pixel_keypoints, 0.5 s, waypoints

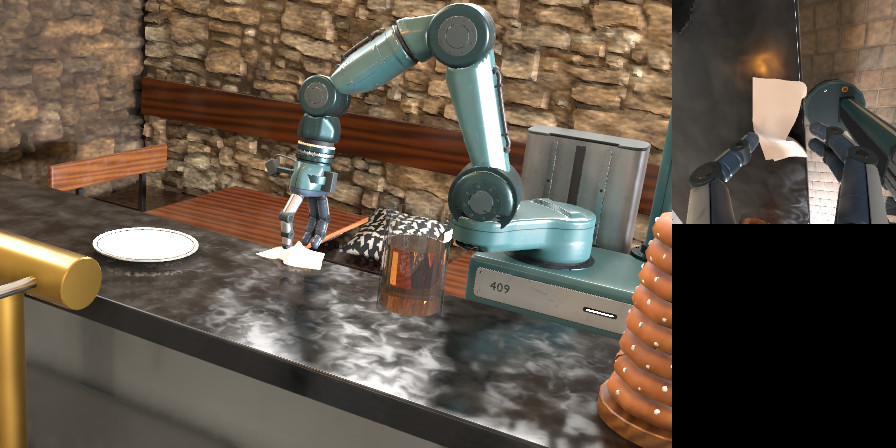R -58 25 1318, -18 97 14, 52 -3 85, 50, tips 0 -33 122, 10 32 123, -10 31 123. Camera 435, 9 -95 -28

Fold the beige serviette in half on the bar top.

R476416501449529499475526503t500499500i500499500m500500500
